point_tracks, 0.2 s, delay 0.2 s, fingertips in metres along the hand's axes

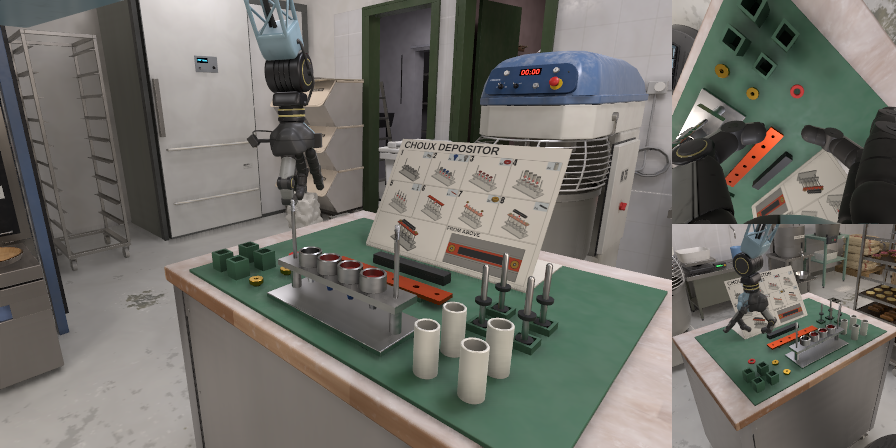R -92 -53 963, 2 96 27, 17 -27 95, 43, tips 0 -34 157, 30 121 160, 0 32 160, -30 125 157. Camera 1277, -2 -96 -28
0: (292.3, 147.0, 0.930)
1: (291.4, 202.9, 0.933)
2: (298.5, 196.9, 0.992)
3 thumb: (0.000, -0.034, 0.157)
4 index: (0.030, 0.121, 0.160)
5 middle: (0.000, 0.032, 0.160)
6 ring: (-0.030, 0.125, 0.157)

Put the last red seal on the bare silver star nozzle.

0: (291.2, 184.7, 0.984)
1: (291.3, 237.5, 0.989)
2: (296.5, 229.4, 1.049)
4 index: (0.030, 0.126, 0.156)
5 middle: (0.000, 0.033, 0.160)
